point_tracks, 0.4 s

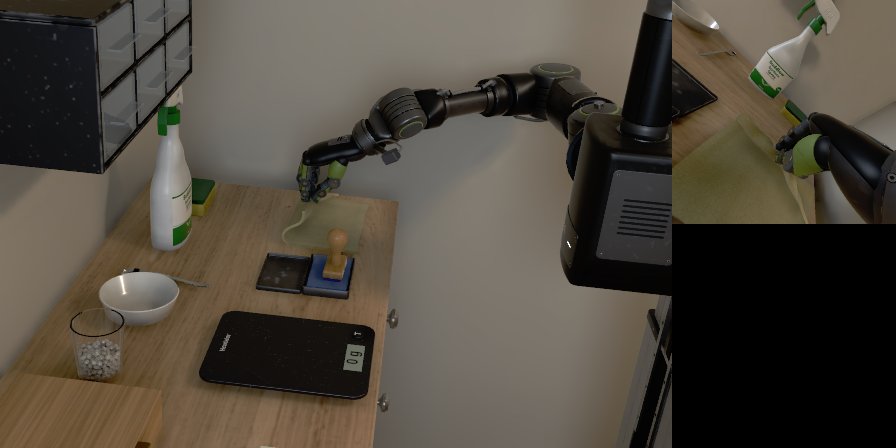R -38 -50 1579, -23 86 46, -96 -28 2, 0, tips 17 48 110, 25 64 113, 6 62 114, -11 58 112, -28 60 99. Camera 713, 6 -89 -44
0: (329.4, 132.6, 1.524)
1: (319.0, 196.2, 1.579)
2: (308.0, 193.0, 1.579)
3: (0.017, 0.048, 0.110)
4: (0.025, 0.064, 0.113)
5: (0.006, 0.062, 0.114)
6: (-0.011, 0.058, 0.112)
7: (-0.028, 0.060, 0.099)

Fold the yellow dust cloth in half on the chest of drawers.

0: (358.5, 140.4, 1.523)
1: (347.4, 203.8, 1.578)
2: (336.4, 200.7, 1.578)
3: (0.018, 0.053, 0.108)
4: (0.024, 0.060, 0.112)
5: (0.006, 0.058, 0.113)
